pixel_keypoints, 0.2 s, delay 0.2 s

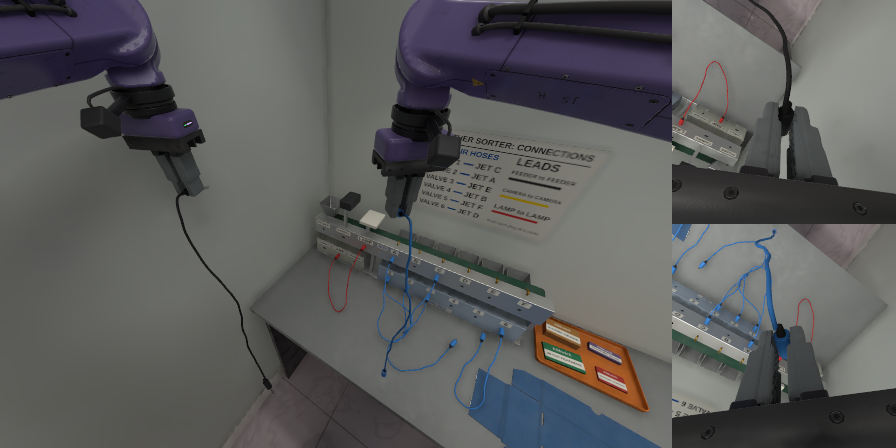R 104 -28 375, -1 76 65, -98 13 -17, 13. L -260 -67 397, 0 77 64, -99 -10 12, 12. Base. Head 0 38. Camera 787, 0 -79 -62

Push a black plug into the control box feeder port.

R578364498567472495556474501 L318333497348441496359443500 B562493366 E500500
